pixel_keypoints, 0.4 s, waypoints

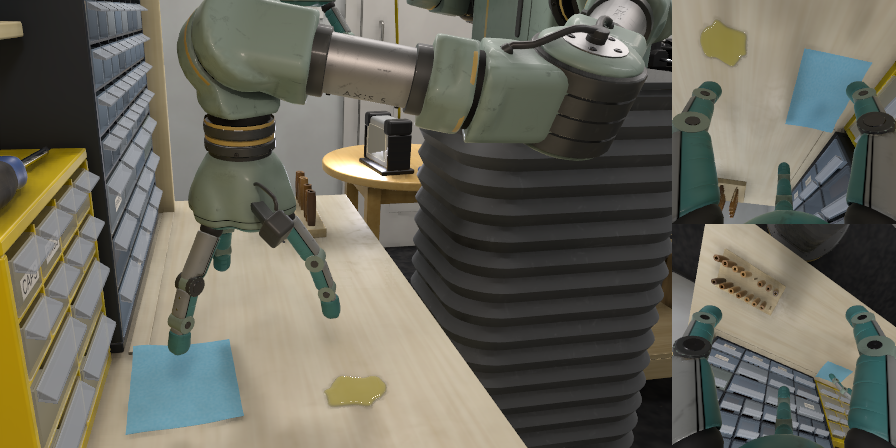R -48 -215 864, -1 94 33, 19 33 -93, 142, tips 0 -82 147, 71 41 147, -71 41 147. L -87 71 582, -4 90 43, -57 33 -75, 142, tips 0 82 147, 71 -41 147, -71 -41 147. Camera 341, 2 -94 -33

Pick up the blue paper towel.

R465143500459266500474283500 L364404498321648454412544498
